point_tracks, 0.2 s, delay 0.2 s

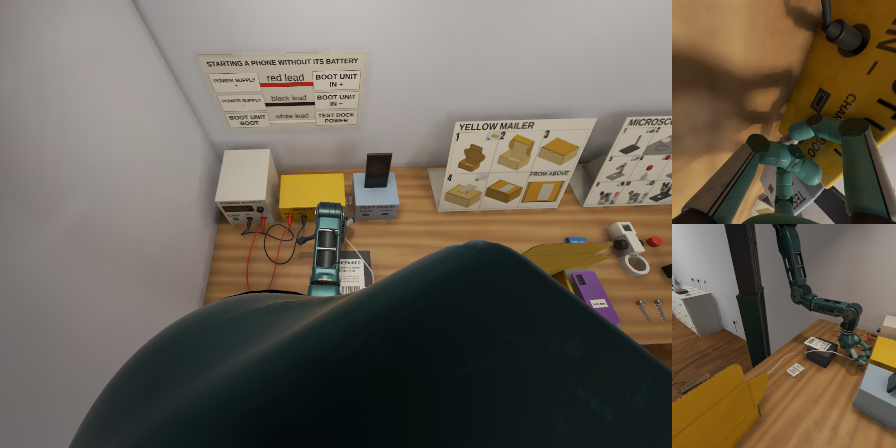R -4 -3 930, 11 -22 97, 19 -95 -23, 26, tips 0 28 103, 13 8 135, -18 10 138. Base. Head -42 62. Camera 848, 0 -47 -88
0: (329.0, 230.9, 0.813)
1: (332.4, 228.7, 0.935)
2: (335.0, 215.4, 0.925)
3: (0.000, 0.028, 0.103)
4: (0.013, 0.008, 0.135)
5: (-0.018, 0.010, 0.138)
base: (0.000, 0.000, 0.000)
head: (-0.732, 1.081)

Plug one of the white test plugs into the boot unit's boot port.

0: (329.5, 231.3, 0.814)
1: (333.2, 227.0, 0.934)
2: (334.9, 218.0, 0.927)
4: (0.005, 0.003, 0.129)
5: (-0.005, 0.003, 0.129)
head: (-0.729, 1.081)
